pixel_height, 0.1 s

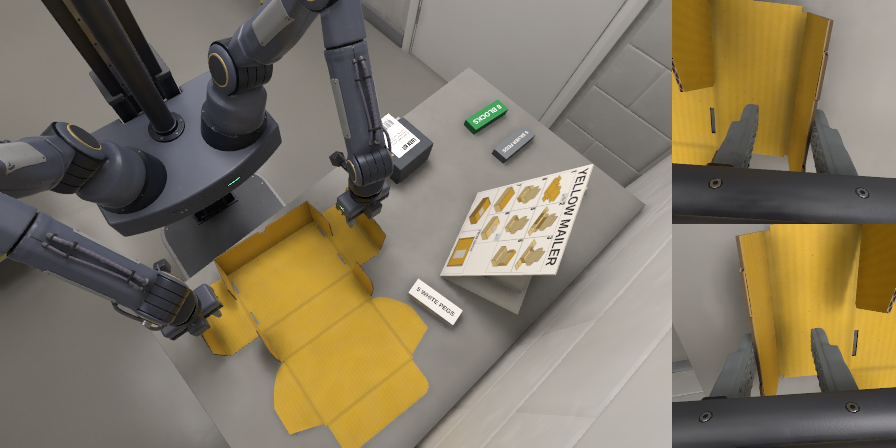R -276 893 158, 3 100 2, 81 -4 59, 42. L 53 895 396, -4 100 -3, 80 5 59, 40. Base. Camera 964, 0 92 39, 100 0 0

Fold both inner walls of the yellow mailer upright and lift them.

R204320069498500504467 L359215067503500496467 B500500500
